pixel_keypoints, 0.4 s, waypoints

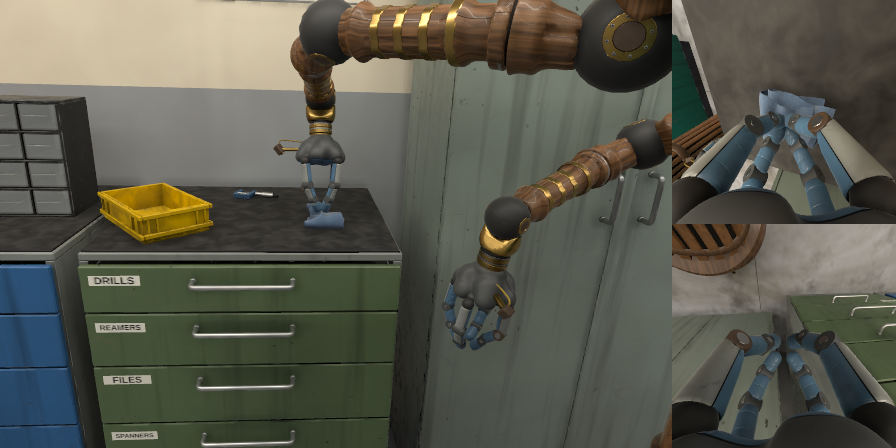R 278 241 1001, -15 90 42, -73 -39 56, 20, tips 0 -20 179, 20 0 179, 0 20 179, -19 0 179. L -40 -51 1231, 0 100 1, -76 -1 65, 2, tips 0 12 180, 9 1 180, -1 -9 179, -13 -2 180. Camera 1344, 3 -95 -31

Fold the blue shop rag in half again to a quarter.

R644596500638676498619658502i500500500m500500500r500500500 L483409508481477506485477510t500487493i483499489m500516490r520502489
